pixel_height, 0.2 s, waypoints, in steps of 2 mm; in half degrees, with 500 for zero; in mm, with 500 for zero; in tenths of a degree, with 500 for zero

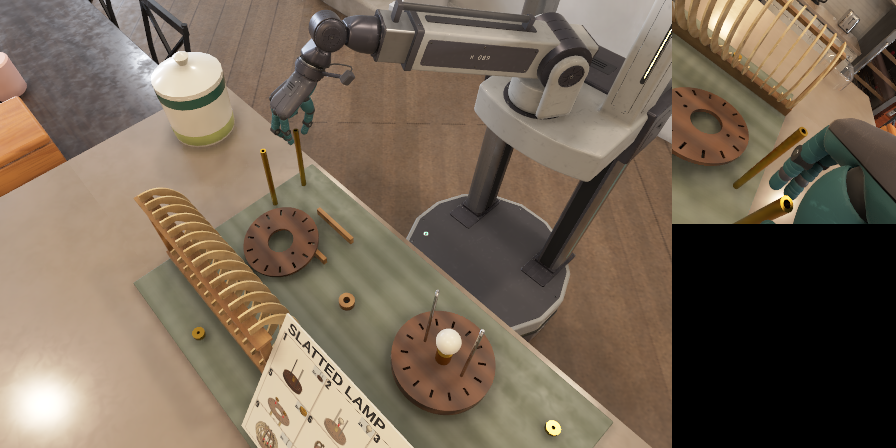R -125 781 806, 0 100 0, -82 0 -58, 26, tips 15 27 122, 23 68 123, 6 68 123, -8 31 79, -18 32 70. Base. Camera 1889, -4 81 58, 100 5 0

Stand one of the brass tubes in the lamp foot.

R295132554500500500491t500504500i500495500m500495500l500500500
